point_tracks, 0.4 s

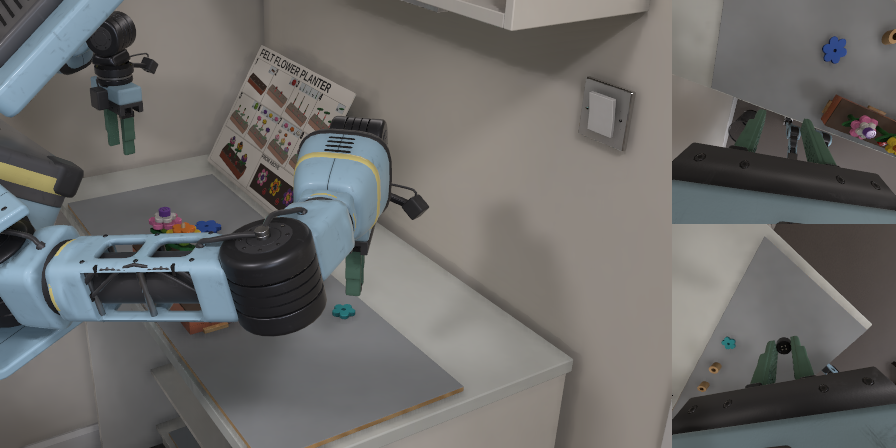R 27 82 1232, -1 90 44, -16 44 -89, 20. L -405 -152 1642, -2 90 44, 65 35 -68, 50. Base. Camera 784, 1 -90 -44
0: (355.5, 203.8, 1.179)
1: (355.7, 273.9, 1.249)
2: (351.8, 287.8, 1.214)
10: (114.3, 80.7, 1.589)
11: (129.2, 147.7, 1.619)
12: (111.6, 137.1, 1.666)
base: (0.000, 0.000, 0.000)

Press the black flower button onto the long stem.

0: (304.9, 182.1, 1.233)
1: (305.0, 253.7, 1.294)
2: (304.9, 260.2, 1.276)
10: (114.4, 80.7, 1.589)
11: (129.3, 147.7, 1.619)
12: (111.6, 137.1, 1.666)
